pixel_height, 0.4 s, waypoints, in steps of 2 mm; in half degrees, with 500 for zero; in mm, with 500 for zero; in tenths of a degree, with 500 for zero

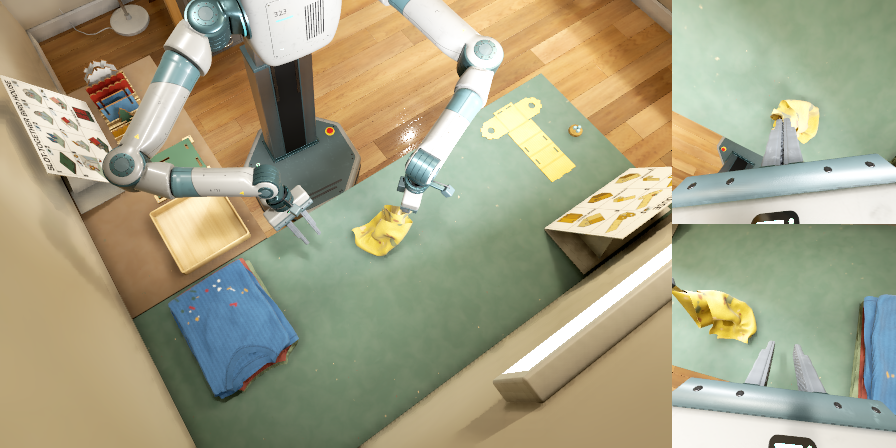R -65 1271 446, 41 88 -24, -77 19 -61, 34. L 223 1254 528, 0 100 0, -29 0 -96, 2. Base. Camera 1452, 1 94 35, 100 -1 0

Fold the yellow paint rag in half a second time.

R312229095489494494500 L410193143501501500498 B500500500
